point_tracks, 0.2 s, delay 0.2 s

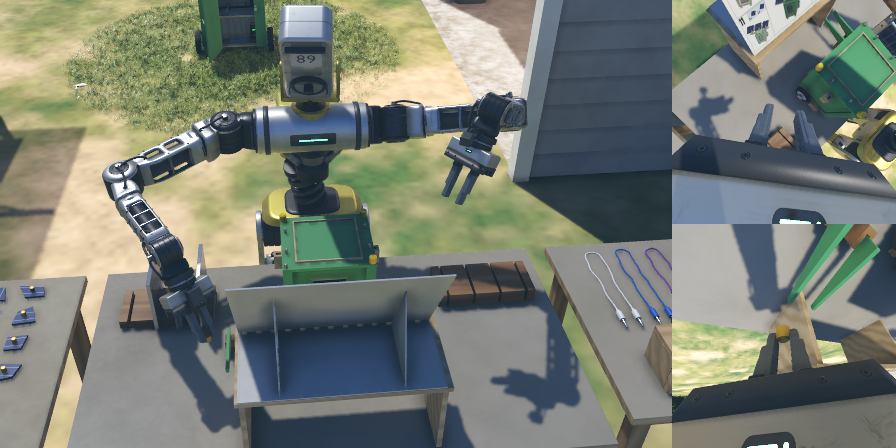R -289 246 1605, 39 90 17, 72 -42 56, 17. L 264 -64 1612, -38 89 26, -65 -46 61, 30. Base. Camera 1334, 0 -80 -61
0: (182.6, 285.6, 1.584)
1: (198.8, 337.6, 1.595)
2: (212.3, 329.3, 1.615)
10: (475.8, 145.5, 1.581)
11: (444.5, 189.7, 1.627)
12: (461.1, 199.3, 1.597)
base: (0.000, 0.000, 0.000)

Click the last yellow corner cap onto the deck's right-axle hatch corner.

0: (207.0, 240.7, 1.613)
1: (229.0, 288.8, 1.632)
2: (237.1, 282.4, 1.649)
10: (475.9, 145.5, 1.581)
11: (444.5, 189.7, 1.628)
12: (461.2, 199.3, 1.597)
